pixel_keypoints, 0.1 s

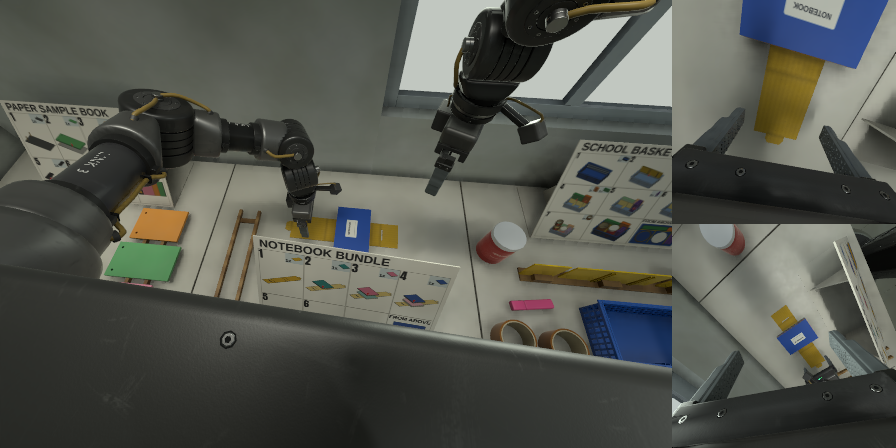R 197 -108 505, 0 47 88, -49 77 -41, 110. L -84 -18 818, 0 47 88, -8 88 -47, 96. Base. Head 9 62. Camera 782, 0 -47 -88

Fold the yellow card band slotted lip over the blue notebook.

R626343548617387531584451548 L466456500466516500473465500 B500500500
